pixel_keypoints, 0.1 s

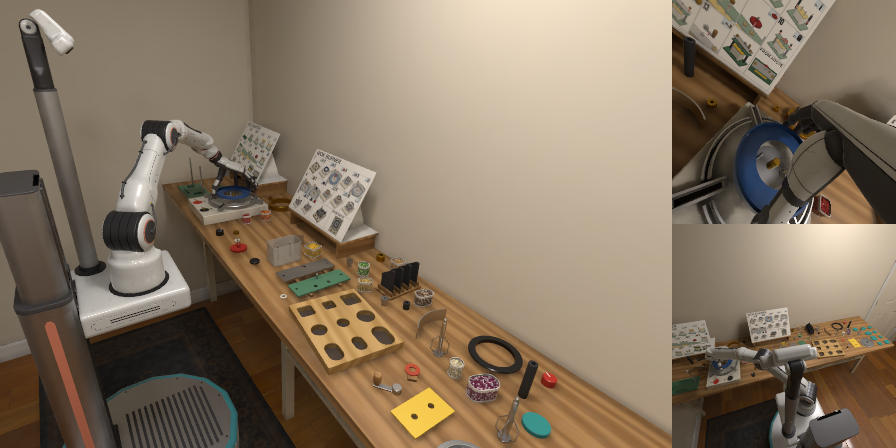R -507 -167 1873, -2 90 43, 83 -22 52, 136, tips 24 -32 167, 35 149 174, 3 148 174, -18 163 164, -40 158 138. Base. Camera 748, 5 -91 -41

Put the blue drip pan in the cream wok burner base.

R396415501t497503500i500488503m499487501l500502499 B500500500
